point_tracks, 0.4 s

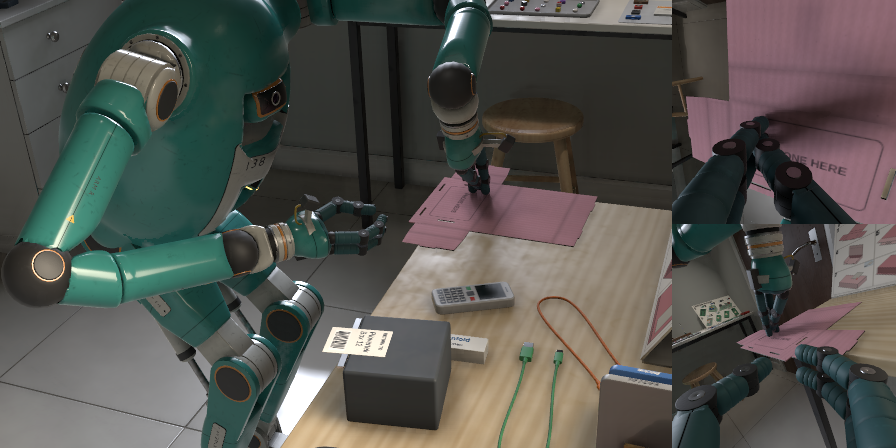R 59 -9 1486, 91 -23 34, 41 63 -66, 21, tips 0 -20 145, 12 18 146, -12 18 146. L 235 -54 1572, 25 67 70, -35 74 -58, 0, tips 0 -22 143, 12 -23 157, -12 -24 157. Base. Camera 725, -8 -88 -47
0: (302.8, 234.9, 1.445)
1: (366.2, 209.4, 1.500)
2: (377.2, 225.4, 1.473)
3: (0.000, -0.020, 0.145)
4: (0.012, 0.018, 0.146)
5: (-0.012, 0.018, 0.146)
10: (462.2, 139.5, 1.488)
11: (471.5, 195.3, 1.566)
12: (474.6, 186.9, 1.578)
13: (0.000, -0.022, 0.143)
14: (0.012, -0.023, 0.157)
15: (-0.012, -0.024, 0.157)
base: (0.000, 0.000, 0.000)

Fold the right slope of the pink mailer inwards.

0: (302.9, 237.9, 1.454)
1: (367.9, 210.2, 1.500)
2: (377.9, 228.2, 1.475)
4: (0.012, 0.019, 0.146)
5: (-0.012, 0.019, 0.146)
10: (462.4, 140.7, 1.492)
11: (471.2, 196.9, 1.570)
12: (474.3, 188.6, 1.581)
13: (0.000, -0.037, 0.133)
14: (0.012, -0.010, 0.155)
15: (-0.012, -0.015, 0.156)
